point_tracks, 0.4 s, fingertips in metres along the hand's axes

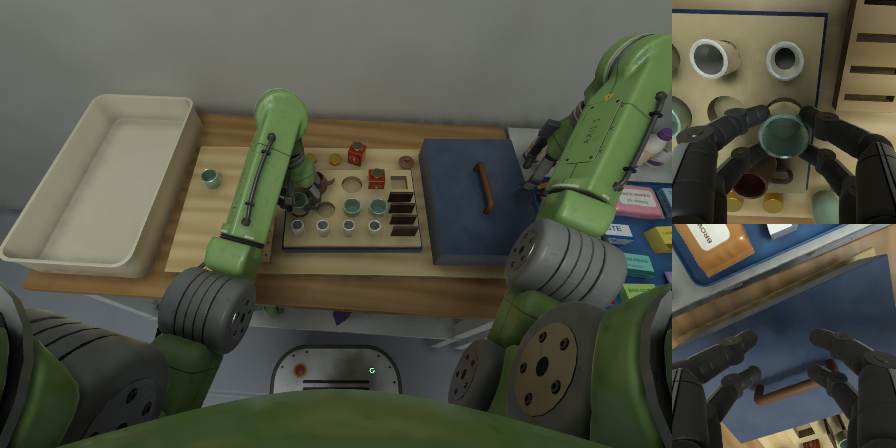R 421 -99 644, 0 47 88, -40 81 -43, 44, tips 18 -30 147, 18 30 147, -18 30 147, -18 -30 147. L -87 -54 710, 1 47 88, -100 0 1, 24, tips 19 20 146, 18 -20 146, -18 -20 146, -18 20 146. Base. Head 0 62. Camera 686, 0 -47 -88
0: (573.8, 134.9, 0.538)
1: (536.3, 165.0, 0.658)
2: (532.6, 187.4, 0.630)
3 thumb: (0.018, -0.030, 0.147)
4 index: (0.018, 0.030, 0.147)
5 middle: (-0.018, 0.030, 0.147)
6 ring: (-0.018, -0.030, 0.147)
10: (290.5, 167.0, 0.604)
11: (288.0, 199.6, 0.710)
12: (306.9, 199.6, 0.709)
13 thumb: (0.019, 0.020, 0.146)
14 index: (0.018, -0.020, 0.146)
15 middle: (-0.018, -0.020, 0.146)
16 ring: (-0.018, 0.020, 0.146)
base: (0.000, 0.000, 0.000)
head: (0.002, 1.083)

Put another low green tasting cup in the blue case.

0: (573.8, 134.9, 0.538)
1: (536.3, 164.9, 0.658)
2: (532.7, 187.5, 0.630)
4 index: (0.018, 0.030, 0.146)
5 middle: (-0.018, 0.030, 0.146)
10: (291.3, 175.0, 0.608)
11: (291.9, 203.1, 0.717)
12: (304.5, 203.0, 0.717)
13 thumb: (0.019, 0.017, 0.145)
14 index: (0.018, -0.014, 0.144)
15 middle: (-0.018, -0.013, 0.144)
16 ring: (-0.018, 0.013, 0.144)
